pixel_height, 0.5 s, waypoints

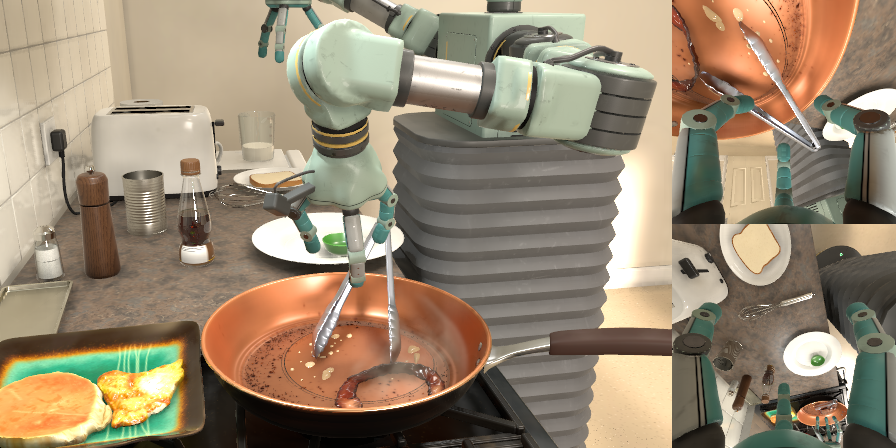R -95 94 1396, 0 100 0, 76 0 -65, 142, tips 0 -82 147, 71 41 147, -71 41 147. L 15 280 738, 7 94 34, -93 -7 37, 77, tips 0 46 147, 40 -23 146, -40 -23 147. Camera 414, 0 32 95, 100 0 0

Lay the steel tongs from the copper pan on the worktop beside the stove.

R289052320500500500500i500500500m500500500 L349280087500501500471t500485500i487508501m513508500
